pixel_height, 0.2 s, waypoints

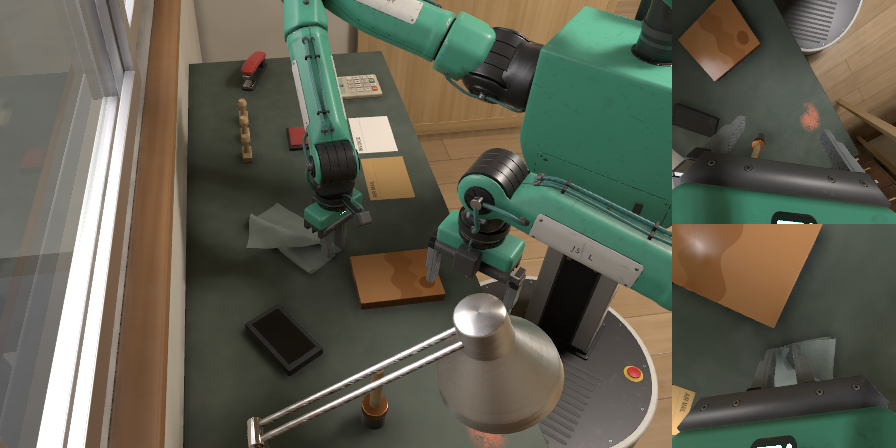R 5 911 897, 0 100 0, -71 0 -71, 25. L 206 730 627, 0 100 0, 81 0 -59, 110. Camera 934, 1 69 73, 100 -1 0

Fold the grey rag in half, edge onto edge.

R325238042500501500500 L467290204500500500500
